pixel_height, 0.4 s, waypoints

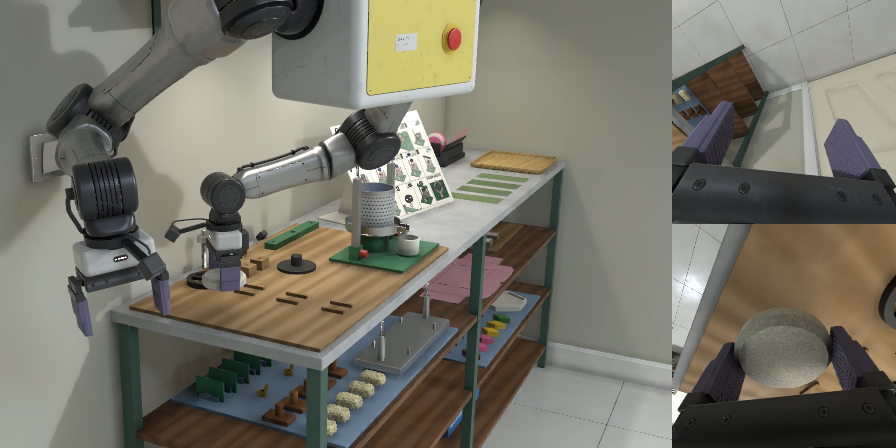R -215 589 1641, 0 100 0, -34 0 94, 87. L -276 439 1076, 7 100 6, -86 9 -50, 94. Base. Camera 668, 0 28 96, 100 -2 0

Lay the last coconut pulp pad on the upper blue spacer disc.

R271227146499484499490 L123312228 B500500500
